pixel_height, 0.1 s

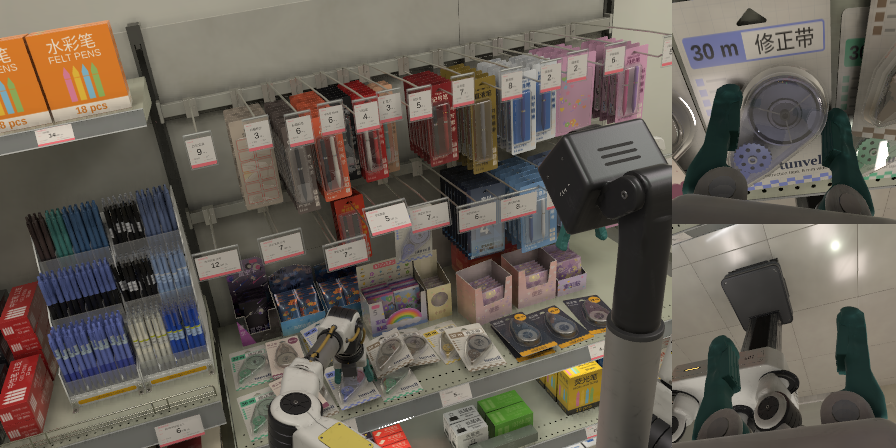R 402 607 1025, 0 100 0, 96 0 27, 72. L -82 939 1080, 1 97 24, 100 0 -5, 58. Camera 963, -6 45 89, 99 13 0

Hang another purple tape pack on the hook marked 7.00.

R581238355500500500500 L352370041502500500482
